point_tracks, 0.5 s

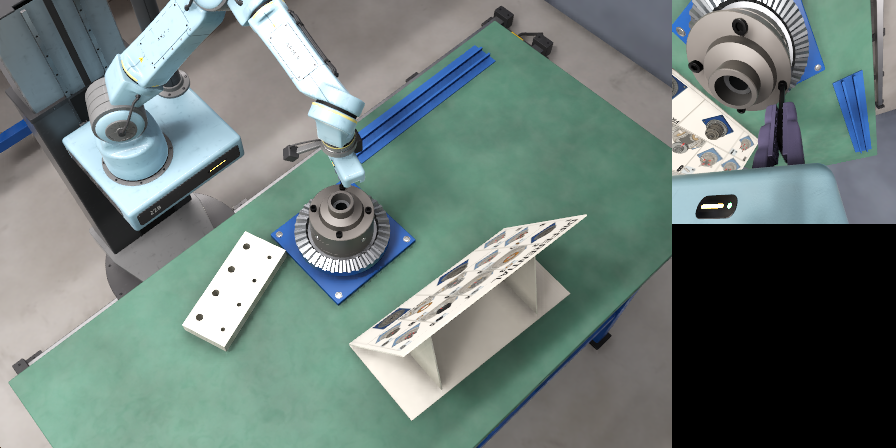R 8 -107 1518, 4 49 87, -39 -80 46, 5. Base. Camera 1453, -4 -49 -87
0: (336.9, 132.9, 1.413)
1: (341.7, 173.8, 1.512)
2: (336.7, 163.9, 1.524)
base: (0.000, 0.000, 0.000)

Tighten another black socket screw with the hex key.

0: (337.5, 130.6, 1.408)
1: (341.7, 170.8, 1.508)
2: (337.7, 163.0, 1.517)
